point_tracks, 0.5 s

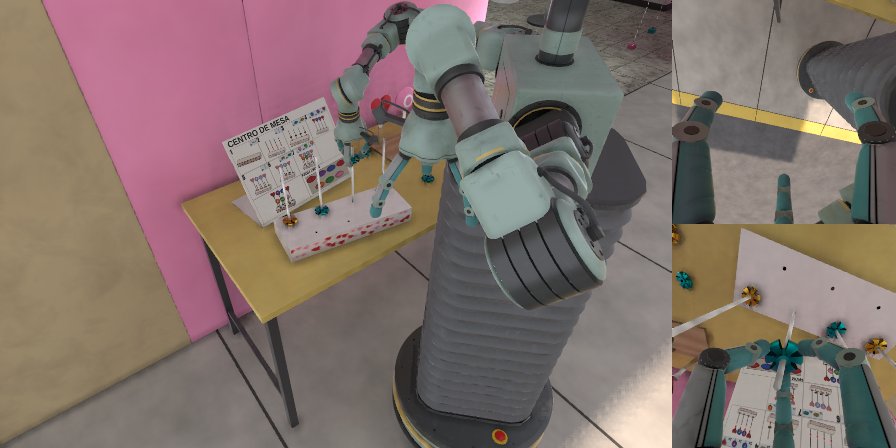R 49 -203 1370, 8 63 77, -96 26 -11, 37, tips 0 -26 146, 23 13 146, -24 13 146. L 139 -42 708, 4 75 66, 19 -66 73, 142, tips 0 82 147, 71 -41 147, -71 -41 147. Base. Camera 988, -4 -75 -66
0: (348.9, 124.5, 1.277)
1: (360.3, 153.8, 1.373)
2: (342.3, 158.3, 1.367)
3: (0.000, -0.026, 0.146)
4: (0.023, 0.013, 0.146)
5: (-0.024, 0.013, 0.146)
10: (431.1, 128.3, 0.628)
11: (425.9, 166.9, 0.767)
12: (420.9, 230.7, 0.649)
13: (0.000, 0.082, 0.147)
14: (0.071, -0.041, 0.147)
15: (-0.071, -0.041, 0.147)
base: (0.000, 0.000, 0.000)

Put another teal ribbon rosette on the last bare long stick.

0: (345.1, 148.0, 1.281)
1: (357.1, 163.5, 1.392)
2: (344.7, 168.2, 1.394)
3: (0.000, -0.021, 0.144)
4: (0.020, 0.011, 0.145)
5: (-0.021, 0.010, 0.145)
10: (430.8, 128.9, 0.628)
11: (425.7, 167.4, 0.766)
12: (420.6, 231.5, 0.648)
